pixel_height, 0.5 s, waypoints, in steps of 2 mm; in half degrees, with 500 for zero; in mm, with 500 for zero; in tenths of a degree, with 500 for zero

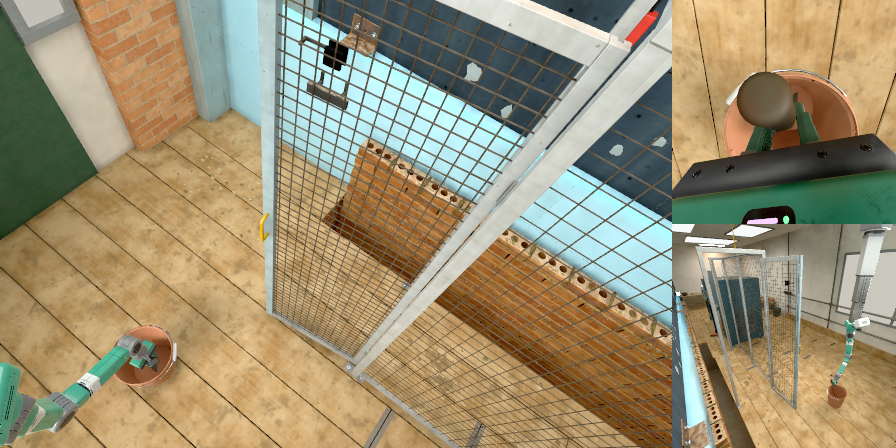R -571 2018 402, 19 98 -7, -36 0 -93, 30. Base. Camera 2349, 12 85 51, 99 -14 0

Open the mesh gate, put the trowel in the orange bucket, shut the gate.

R152361157501500503470
